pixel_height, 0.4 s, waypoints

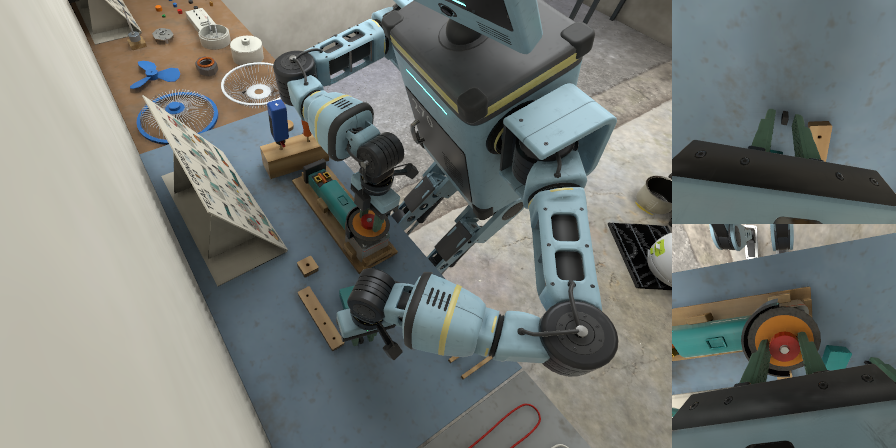R 102 746 560, 0 100 -1, 59 -1 -81, 39. L 81 837 308, 0 100 -1, -96 0 -29, 25. Base. Camera 861, 2 81 59, 100 -3 0

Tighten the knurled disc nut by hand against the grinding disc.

R369219112501575499495 L361337024 B500500500
